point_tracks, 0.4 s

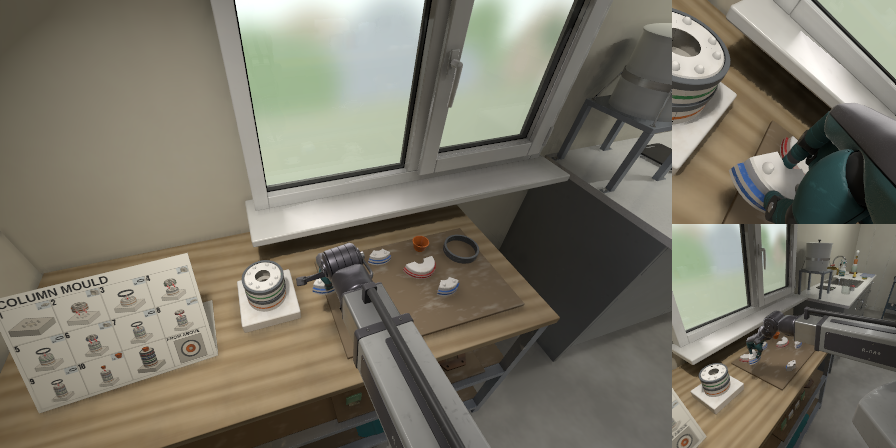R -25 159 885, 2 75 67, -23 -64 73, 2, tips 15 38 121, 15 77 123, 7 33 70, -8 29 65, -17 31 57. Base. Camera 883, 0 -74 -68
0: (324.0, 251.4, 0.805)
1: (326.7, 285.4, 0.877)
2: (325.0, 279.1, 0.893)
3: (0.015, 0.038, 0.121)
4: (0.015, 0.077, 0.123)
5: (0.007, 0.033, 0.070)
6: (-0.008, 0.029, 0.065)
7: (-0.017, 0.031, 0.057)
base: (0.000, 0.000, 0.000)

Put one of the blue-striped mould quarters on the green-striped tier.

0: (284.5, 240.5, 0.785)
1: (290.6, 276.2, 0.856)
2: (289.6, 270.5, 0.871)
3: (0.016, 0.048, 0.117)
4: (0.016, 0.069, 0.123)
5: (0.007, 0.032, 0.071)
6: (-0.008, 0.029, 0.063)
7: (-0.016, 0.031, 0.058)
